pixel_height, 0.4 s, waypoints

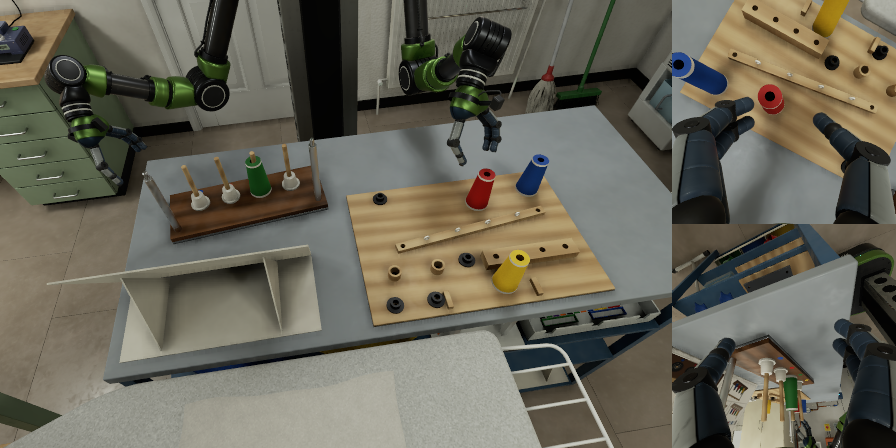R -569 718 757, 41 91 -6, 12 0 99, 110, tips 0 -65 146, 12 62 147, -12 63 147. L 299 643 682, 26 87 -42, -85 0 -53, 65, tips 0 41 145, 12 -40 146, -12 -41 146. Base. Camera 813, -3 80 60, 100 4 0

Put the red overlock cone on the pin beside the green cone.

R127161096500500500501t500500500i500500500m500500500 L485169124500498500500t500500500i500500500m500500500 B500500500
